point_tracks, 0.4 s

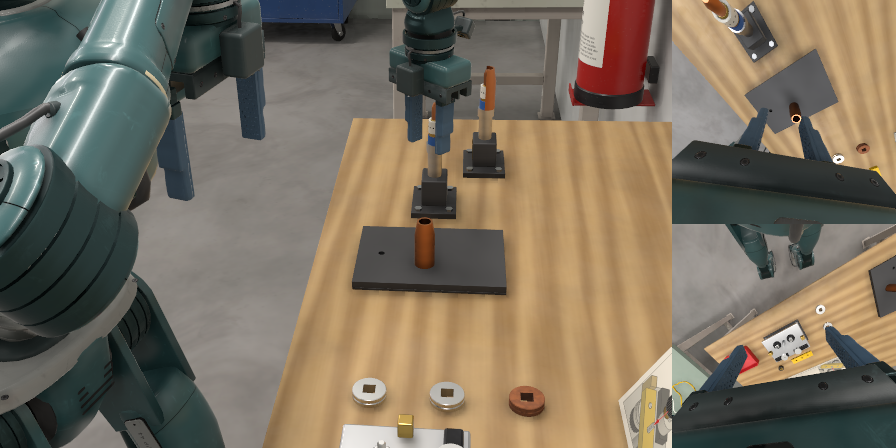R -100 -61 746, 4 86 51, 41 -48 77, 110. L 127 -117 1197, 5 86 51, 62 38 -69, 44. Base. Camera 695, -4 -86 -51
0: (200.3, 14.0, 0.685)
1: (175.4, 186.0, 0.696)
2: (254.4, 122.2, 0.796)
10: (428.5, 53.3, 1.135)
11: (444.1, 144.7, 1.174)
12: (411.8, 130.0, 1.219)
base: (0.000, 0.000, 0.000)

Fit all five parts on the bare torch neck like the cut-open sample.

0: (200.5, 14.0, 0.685)
1: (175.5, 186.0, 0.696)
2: (254.5, 122.3, 0.796)
10: (425.1, 106.2, 1.114)
11: (441.1, 197.5, 1.153)
12: (408.3, 180.8, 1.197)
